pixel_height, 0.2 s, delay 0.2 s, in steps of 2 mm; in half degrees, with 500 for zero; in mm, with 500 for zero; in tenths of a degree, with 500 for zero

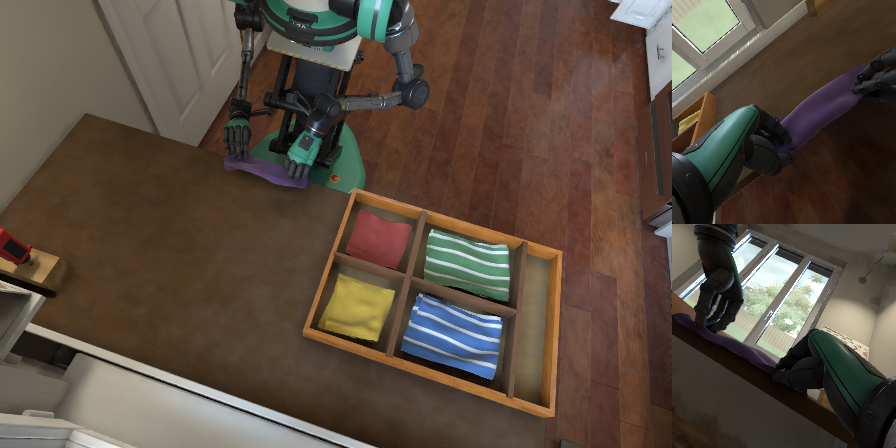R -209 1019 775, 10 38 -92, 4 -93 -38, 0, tips 15 35 127, 20 51 126, 2 50 127, -13 48 122, -28 49 109. L -58 1014 728, -17 98 -3, 46 11 88, 13, tips 15 -33 124, 21 -59 125, 4 -62 125, -13 -60 121, -28 -62 110. Base. Camera 1764, 6 88 47, 100 -7 0

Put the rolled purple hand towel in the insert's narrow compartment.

R243155373499500500499t503533488i500486494m502491495r500500500l500501500 L292168376500500500507t500504500i500495500m500498500r500496500l500495500 B500500500
